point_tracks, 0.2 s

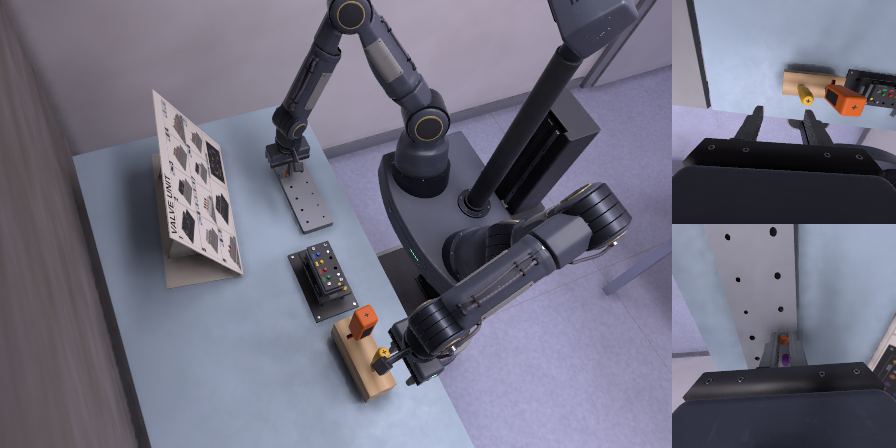R -141 -146 1579, -12 49 86, -91 30 -30, 13. L 132 274 1094, -13 49 86, -44 -81 39, 58. Base. Camera 1349, 12 -49 -86
0: (287.1, 145.4, 1.476)
1: (290.7, 169.7, 1.584)
2: (279.7, 173.0, 1.574)
10: (418.1, 344.8, 0.990)
11: (392.7, 345.5, 1.109)
12: (412.4, 381.7, 1.079)
base: (0.000, 0.000, 0.000)

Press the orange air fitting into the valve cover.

0: (287.1, 145.4, 1.476)
1: (289.5, 170.1, 1.584)
2: (280.8, 172.6, 1.576)
10: (418.1, 344.8, 0.990)
11: (392.6, 345.4, 1.109)
12: (412.4, 381.8, 1.078)
